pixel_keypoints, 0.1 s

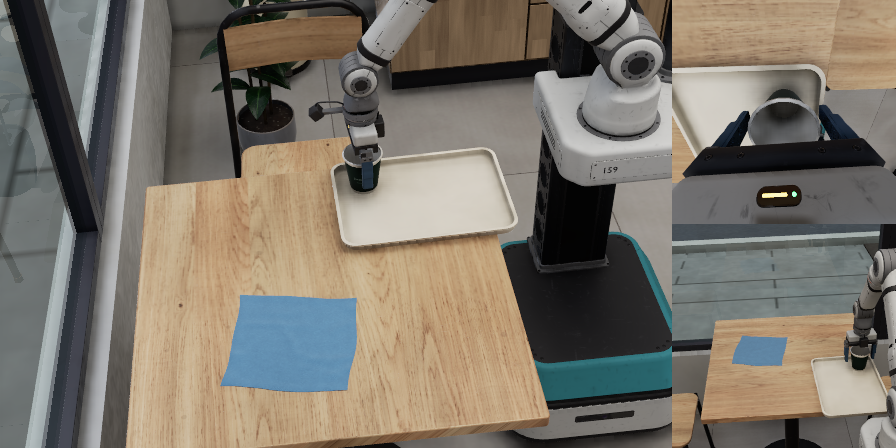R 54 -118 2164, 5 74 67, -17 -65 74, 99. Camera 1421, -6 -74 -67

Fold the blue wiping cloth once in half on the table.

R523341500531441499520385501
